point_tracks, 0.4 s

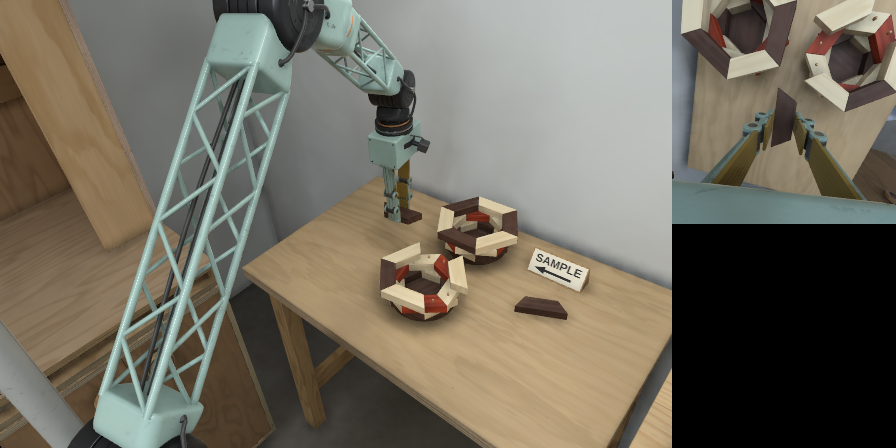R 169 -41 1306, 13 78 61, -58 56 -59, 36. Base. Camera 927, -13 -79 -60
0: (395.8, 169.5, 1.232)
1: (403.4, 202.0, 1.322)
2: (392.7, 213.3, 1.289)
base: (0.000, 0.000, 0.000)

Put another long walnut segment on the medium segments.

0: (426.3, 189.7, 1.165)
1: (431.4, 224.0, 1.251)
2: (423.0, 234.6, 1.222)
